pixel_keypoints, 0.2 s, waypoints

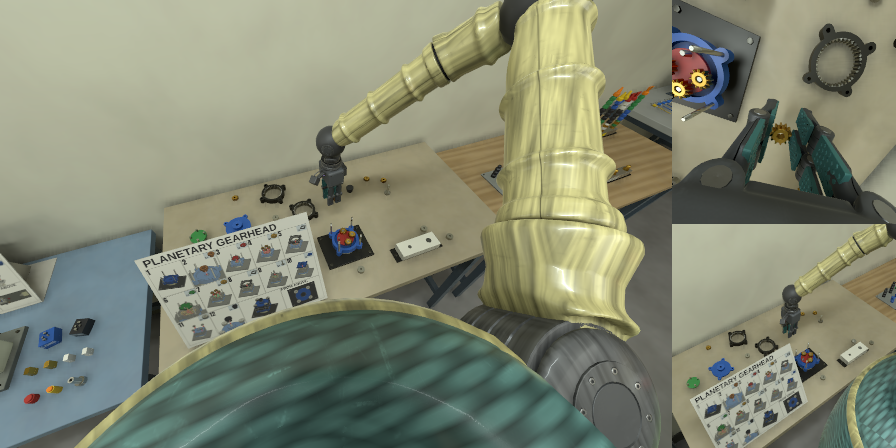R -15 -100 905, 0 58 81, -44 -73 52, 26. Base. Head -21 53. Camera 789, 0 -60 -80

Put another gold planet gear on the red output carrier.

R495429447498471458494464446 B500500500
